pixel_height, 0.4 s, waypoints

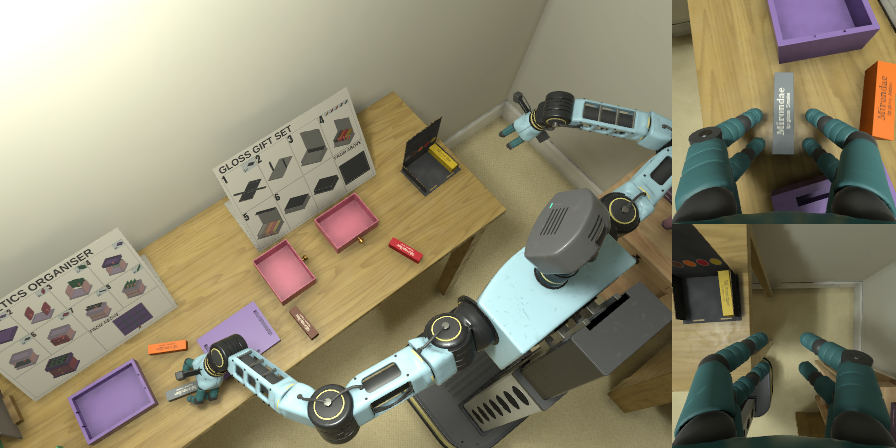R 467 1353 871, -20 94 28, 81 0 58, 33, tips 19 -24 131, 19 25 131, -19 25 131, -19 -24 131. L -382 1484 220, -53 82 -21, -36 0 93, 44, tips 19 30 131, 19 -30 131, -19 -30 131, -19 30 131. Base. Camera 1515, -1 91 41, 100 2 0

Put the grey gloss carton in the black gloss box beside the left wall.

R512134162500500500501t500500500i500500500m500500500r500500500 L194384031500500500490t500495500i500505500m500505500r500495500 B500500500
